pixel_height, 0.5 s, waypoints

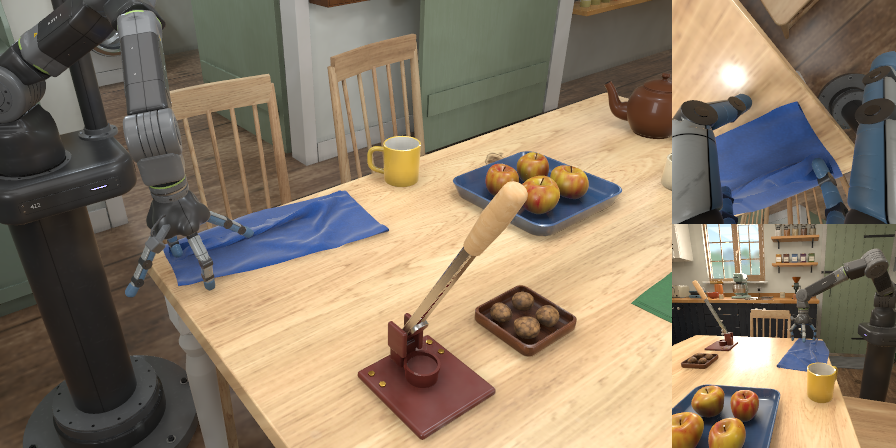R -270 588 855, 7 100 6, -61 0 79, 108, tips 0 -59 147, 111 0 132, 0 65 146, -114 0 129. Camera 603, -2 51 86, 100 4 0

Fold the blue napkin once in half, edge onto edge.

R189265013499498499513t500492500i503500497m501507500r499500500
